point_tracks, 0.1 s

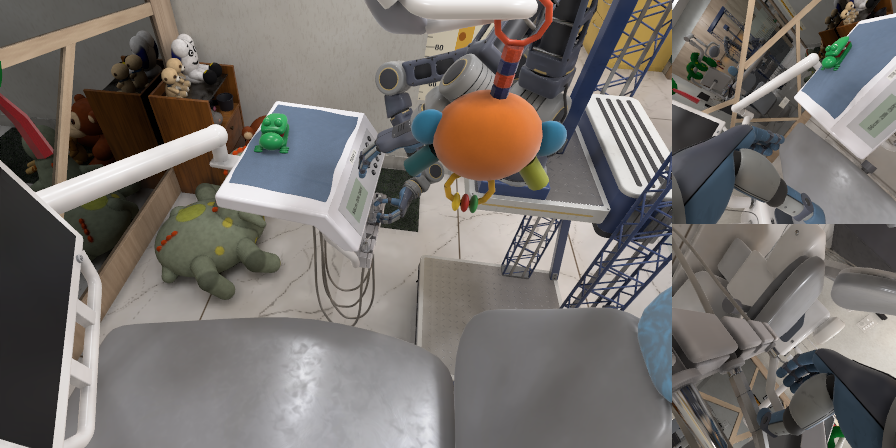R 135 -39 1348, -99 16 4, 12 84 -52, 42, tips 12 11 103, 19 66 105, 3 65 104, -11 64 102. L 104 -104 809, 0 68 73, 99 12 -11, 81, tips 13 10 103, 18 -89 104, 3 -89 105, -11 -90 102. Camera 1752, 0 -68 -73
0: (415.0, 204.6, 1.344)
1: (375.8, 202.9, 1.364)
2: (379.2, 219.0, 1.332)
3: (0.012, 0.011, 0.103)
4: (0.019, 0.066, 0.105)
5: (0.003, 0.065, 0.104)
6: (-0.011, 0.064, 0.102)
10: (396.4, 113.5, 0.722)
11: (416.2, 171.3, 0.804)
12: (363.3, 165.5, 0.815)
13: (0.013, 0.010, 0.103)
14: (0.018, -0.089, 0.104)
15: (0.003, -0.089, 0.105)
16: (-0.011, -0.090, 0.102)

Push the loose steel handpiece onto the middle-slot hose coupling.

0: (414.4, 204.5, 1.345)
1: (375.0, 201.6, 1.368)
2: (378.8, 219.9, 1.331)
3: (0.015, 0.002, 0.102)
4: (0.019, 0.065, 0.105)
5: (0.004, 0.064, 0.105)
6: (-0.010, 0.063, 0.103)
10: (396.4, 113.4, 0.722)
11: (416.1, 171.3, 0.804)
12: (363.3, 165.5, 0.815)
